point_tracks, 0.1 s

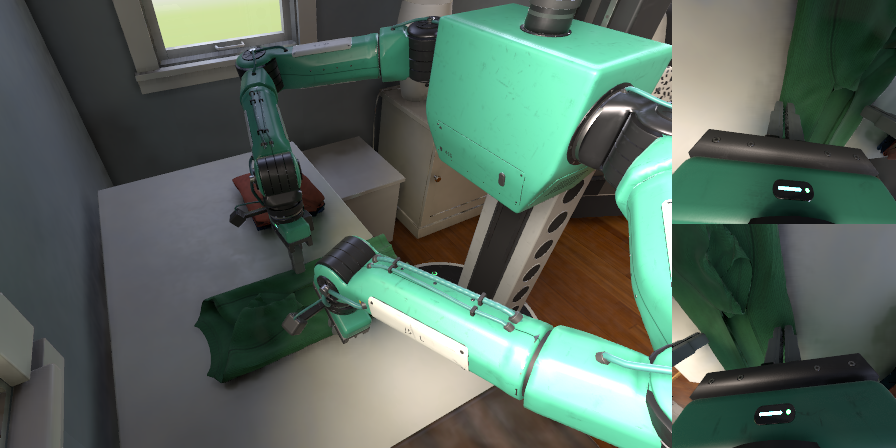R -79 87 804, 13 85 51, -45 -41 79, 4. L 0 182 697, -8 58 81, -46 -74 49, 5. Base. Camera 628, 0 -74 -67
0: (286.1, 215.1, 0.743)
1: (299.4, 267.5, 0.794)
2: (295.1, 261.8, 0.814)
10: (341.3, 295.4, 0.600)
11: (332.1, 317.9, 0.703)
12: (338.4, 329.8, 0.691)
base: (0.000, 0.000, 0.000)

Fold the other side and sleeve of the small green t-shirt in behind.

0: (283.2, 211.6, 0.732)
1: (298.2, 264.6, 0.784)
2: (293.5, 258.1, 0.805)
10: (338.0, 292.0, 0.590)
11: (330.5, 314.2, 0.695)
12: (337.7, 327.4, 0.681)
